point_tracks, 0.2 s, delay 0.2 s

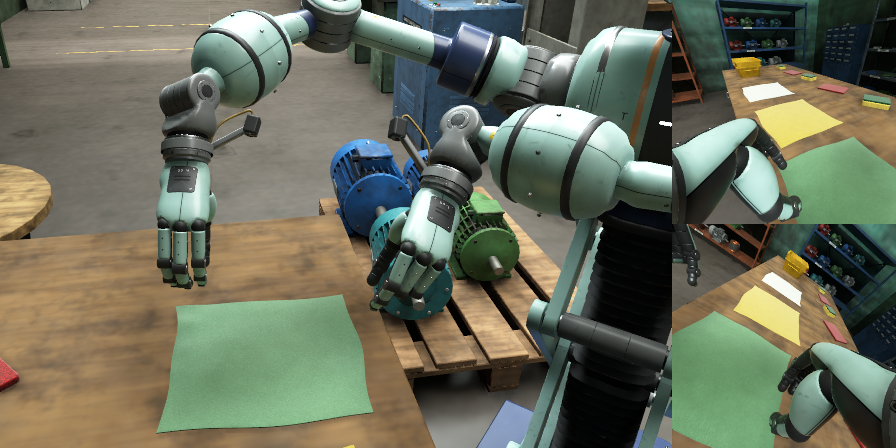R -177 57 807, -1 88 47, 0 47 -88, 31, tips 16 28 123, 21 70 124, 4 76 125, -12 77 122. L 49 79 747, -52 77 37, -1 -44 90, 23, tips 15 -19 124, 15 -72 125, 6 -44 74, -10 -40 65. Camera 521, 0 -88 -47
0: (189.5, 182.4, 0.751)
1: (202.8, 256.2, 0.830)
2: (195.3, 276.9, 0.785)
3: (0.016, 0.028, 0.123)
4: (0.021, 0.070, 0.124)
5: (0.004, 0.076, 0.125)
6: (-0.012, 0.077, 0.122)
10: (433.8, 211.7, 0.702)
11: (374.7, 278.9, 0.767)
12: (377.1, 298.2, 0.728)
13: (0.015, -0.019, 0.124)
14: (0.015, -0.072, 0.125)
15: (0.006, -0.044, 0.074)
16: (-0.010, -0.040, 0.065)

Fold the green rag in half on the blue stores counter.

0: (174.3, 207.2, 0.730)
1: (187.3, 278.3, 0.813)
2: (182.9, 306.1, 0.758)
3: (0.015, 0.018, 0.124)
4: (0.021, 0.075, 0.126)
6: (-0.012, 0.076, 0.122)
10: (424.9, 223.4, 0.738)
11: (359.6, 283.2, 0.795)
12: (365.4, 304.0, 0.755)
13: (0.015, -0.018, 0.124)
14: (0.015, -0.075, 0.125)
